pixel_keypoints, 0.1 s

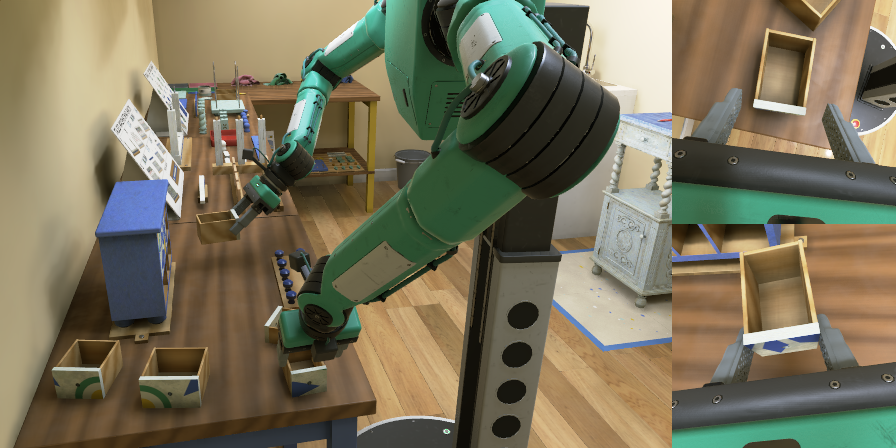R -243 -1 1375, -70 71 1, -36 -37 86, 58. L -40 204 923, -17 57 81, 96 -10 27, 79. Base. Camera 625, 1 -92 -39

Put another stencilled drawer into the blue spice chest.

R430457467395520472390503468 L485642500 B500500500
